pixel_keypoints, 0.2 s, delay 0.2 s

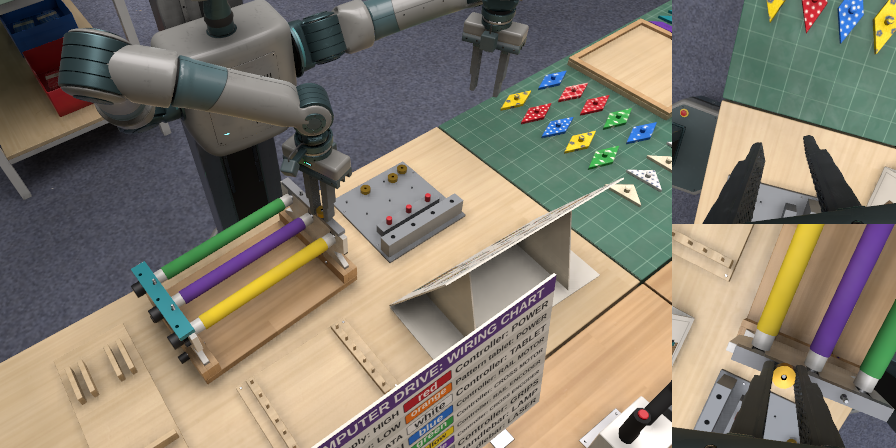R -28 -28 1179, 6 65 76, -80 -42 42, 24. L 351 -322 1355, 5 64 76, 86 36 -37, 45. Base. Camera 1902, -6 -65 -76

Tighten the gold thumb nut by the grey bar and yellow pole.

R480415501491486500479472501 L655227500660300500634289500 B500500500
